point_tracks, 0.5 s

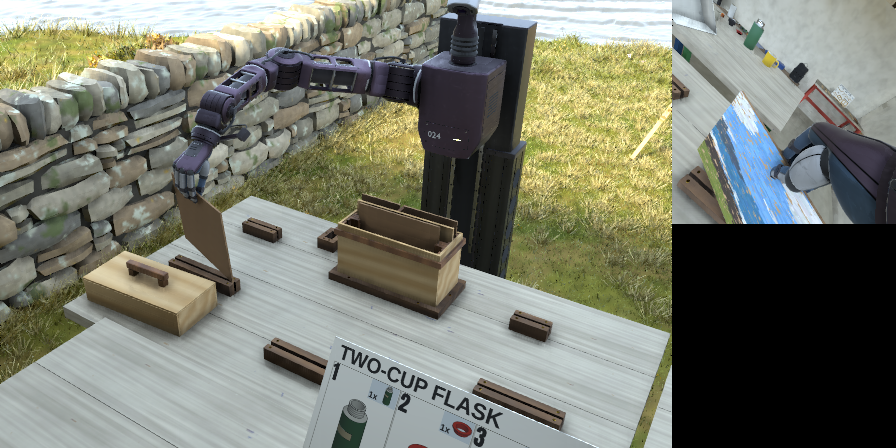R -305 -61 1471, -4 90 43, -50 35 -79, 0, tips 16 37 104, 17 48 106, 4 43 105, -10 39 100, -22 39 91. Base. Camera 893, 1 -87 -49
0: (192.7, 142.7, 1.419)
1: (198.3, 193.6, 1.478)
2: (192.2, 196.5, 1.463)
3: (0.016, 0.037, 0.104)
4: (0.017, 0.048, 0.106)
5: (0.004, 0.043, 0.105)
6: (-0.010, 0.039, 0.100)
7: (-0.022, 0.039, 0.091)
base: (0.000, 0.000, 0.000)

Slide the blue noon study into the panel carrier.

0: (212.3, 122.8, 1.391)
1: (217.1, 175.5, 1.450)
2: (211.2, 178.3, 1.434)
3: (0.018, 0.075, 0.075)
4: (0.015, 0.020, 0.090)
5: (0.005, 0.029, 0.096)
6: (-0.009, 0.037, 0.100)
